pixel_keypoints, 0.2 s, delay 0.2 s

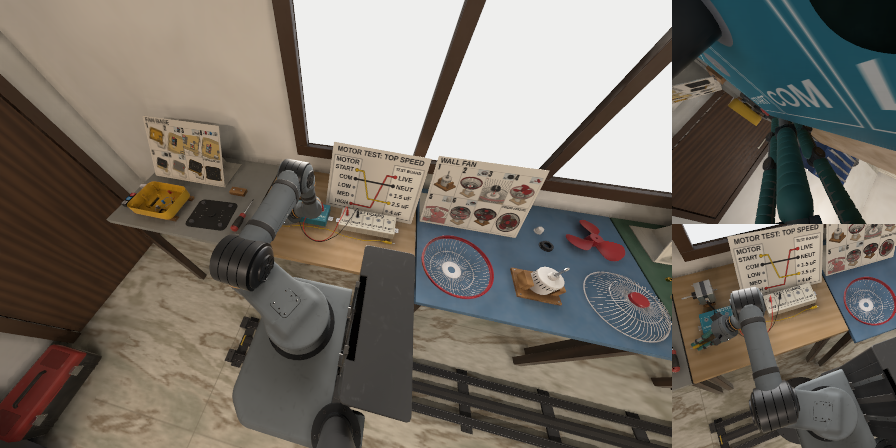R -336 -24 1046, -81 14 56, 52 61 60, 25. Base. Head -77 54. Camera 857, 0 -58 -81

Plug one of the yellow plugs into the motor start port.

R445485504426489511429494497 B500500500
